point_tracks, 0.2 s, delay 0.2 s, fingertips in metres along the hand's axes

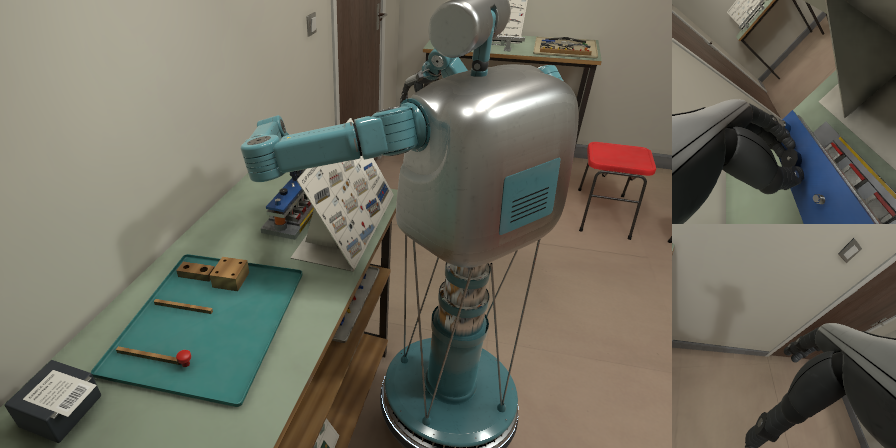R 267 -405 1734, 3 82 57, -50 -48 72, 96, tips 15 -12 123, 21 106 124, 4 106 125. L -123 -160 1612, 3 83 56, -37 53 -76, 23, tips 15 -28 124, 24 -66 125, 7 -66 125. Base. Camera 898, -3 -82 -57
0: (415.0, 70.4, 1.666)
1: (423.4, 110.6, 1.692)
2: (402.7, 100.0, 1.776)
3 thumb: (0.015, -0.012, 0.123)
4 index: (0.021, 0.106, 0.124)
5 middle: (0.004, 0.106, 0.125)
10: (293.5, 138.4, 1.545)
11: (293.6, 176.1, 1.596)
12: (299.2, 170.0, 1.629)
13 thumb: (0.015, -0.028, 0.124)
14 index: (0.024, -0.066, 0.125)
15 middle: (0.007, -0.066, 0.125)
base: (0.000, 0.000, 0.000)

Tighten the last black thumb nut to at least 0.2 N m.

10: (293.5, 138.6, 1.546)
11: (293.9, 174.2, 1.608)
12: (298.8, 172.1, 1.619)
13 thumb: (0.017, -0.050, 0.117)
14 index: (0.023, -0.057, 0.122)
15 middle: (0.006, -0.055, 0.121)
